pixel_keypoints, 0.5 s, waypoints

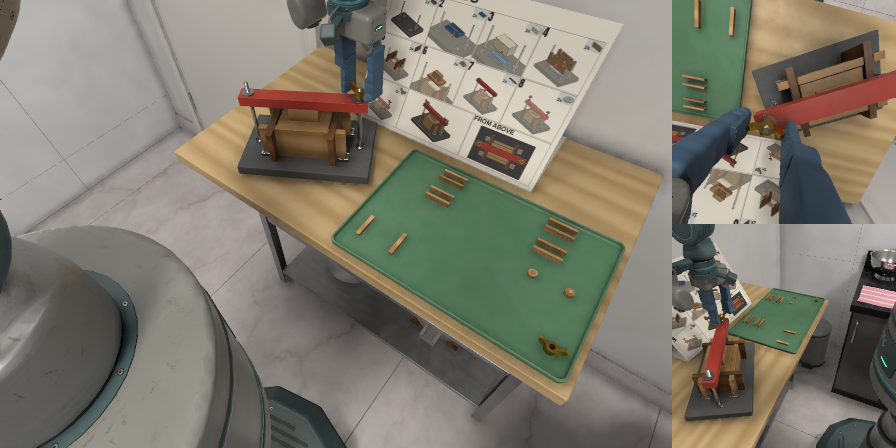R 28 -256 749, 5 60 80, -73 -52 44, 42. Camera 1412, -5 -60 -80

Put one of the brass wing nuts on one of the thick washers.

R514193506525301503507280506
